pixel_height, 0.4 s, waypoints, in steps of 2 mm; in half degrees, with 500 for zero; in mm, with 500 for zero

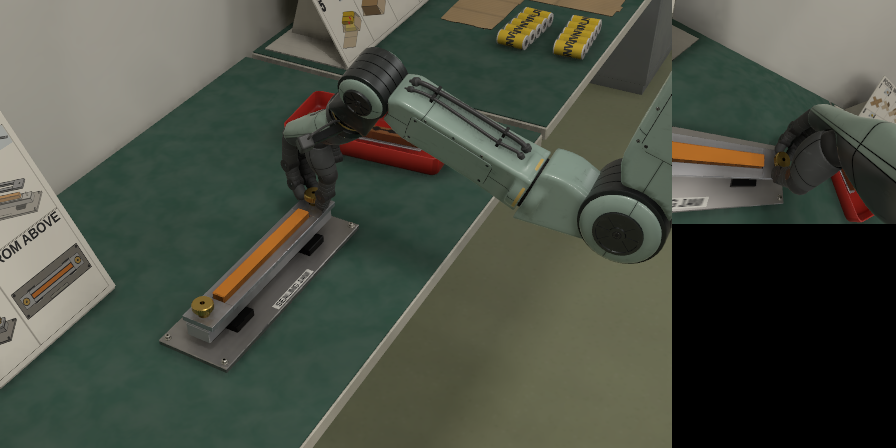R -61 816 1139, -1 100 0, -56 0 83, 19, tips 20 37 148, 31 75 150, 7 75 149, -13 51 68. Camera 1737, -2 61 79, 100 4 0

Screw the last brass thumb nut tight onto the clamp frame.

R312192460500526499485t502514496i499495499m500494498r500500500
